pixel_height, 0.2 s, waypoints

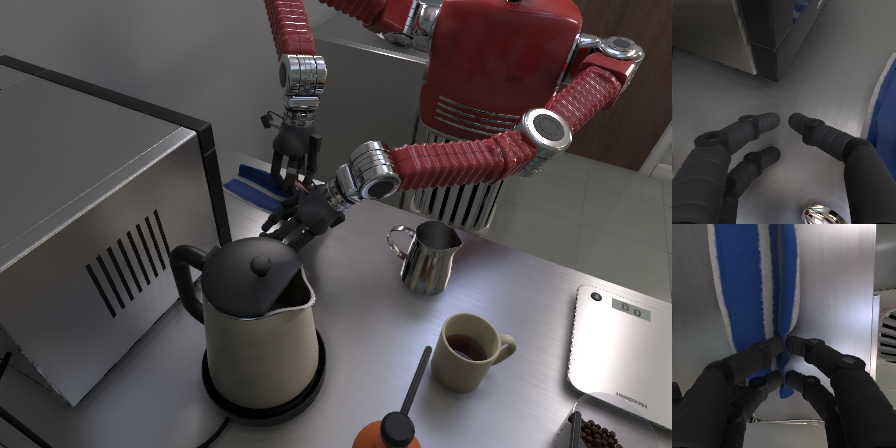R -67 579 712, -9 99 -14, 56 17 81, 0, tips 18 -6 147, 18 8 147, -18 7 147, -18 -7 148. L -93 582 571, -73 68 1, 5 4 100, 7, tips 18 11 146, 18 -12 146, -18 -11 147, -18 77 145. Camera 609, 3 69 72, 100 -4 0

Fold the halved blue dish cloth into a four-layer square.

R289187035500500500500t500536473i500451458m500453459r500548458 L272236025499500500499t500500500i500499500m500499500r500496501
